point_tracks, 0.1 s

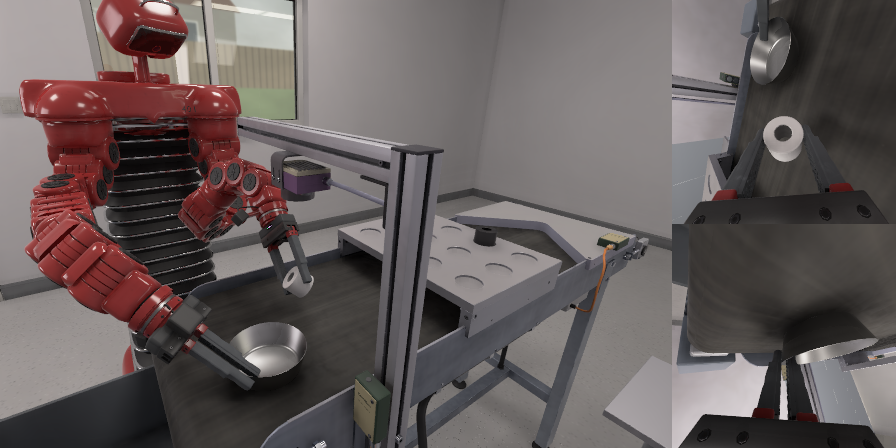R -126 217 490, 79 61 9, 35 -56 75, 6. L -78 118 683, 36 87 -33, -67 49 55, 49. Camera 1235, 2 -93 -35
0: (177.4, 326.0, 0.479)
1: (241.7, 383.3, 0.480)
2: (251.7, 366.9, 0.500)
10: (277.2, 229.3, 0.723)
11: (285.5, 288.6, 0.702)
12: (306.5, 274.9, 0.664)

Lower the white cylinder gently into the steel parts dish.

0: (177.5, 326.4, 0.479)
1: (241.8, 383.7, 0.480)
2: (251.9, 367.1, 0.500)
10: (269.8, 230.9, 0.714)
11: (275.5, 290.6, 0.682)
12: (297.4, 278.5, 0.658)
